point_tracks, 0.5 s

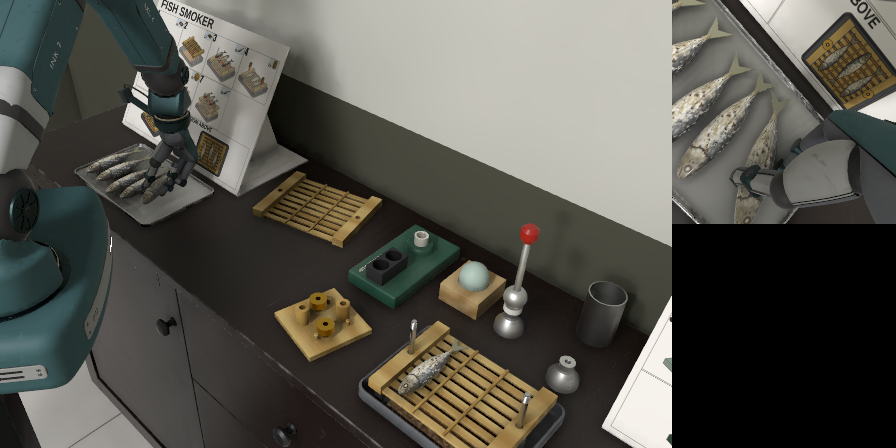R -327 -61 1277, -39 92 10, 50 12 86, 0, tips 50 33 122, 20 48 121, 5 40 64. Base. Camera 1597, 1 -80 -60
0: (186.0, 132.0, 1.264)
1: (159.1, 189.9, 1.268)
2: (166.7, 191.5, 1.285)
3: (0.050, 0.033, 0.122)
4: (0.020, 0.048, 0.121)
5: (0.005, 0.040, 0.064)
base: (0.000, 0.000, 0.000)

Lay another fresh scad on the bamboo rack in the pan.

0: (192.1, 124.0, 1.244)
1: (162.5, 181.5, 1.251)
2: (170.9, 183.6, 1.268)
3: (0.045, 0.038, 0.122)
4: (0.021, 0.046, 0.119)
